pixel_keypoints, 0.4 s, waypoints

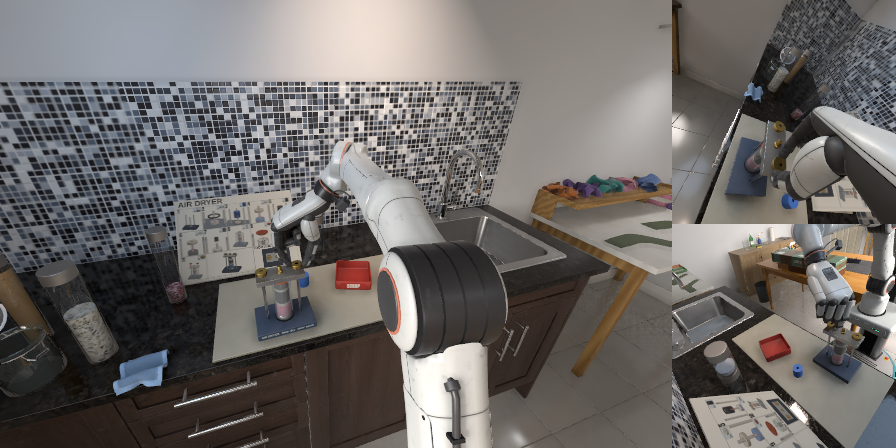R -104 97 729, 0 88 47, -100 -1 1, 11, tips 21 44 177, 22 88 178, 9 64 89, -14 61 79, -31 59 72. Camera 618, 0 -89 -46

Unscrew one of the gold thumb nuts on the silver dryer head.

R457493500467553500452553500t500499500i500501500m500500500r500500500l501499501
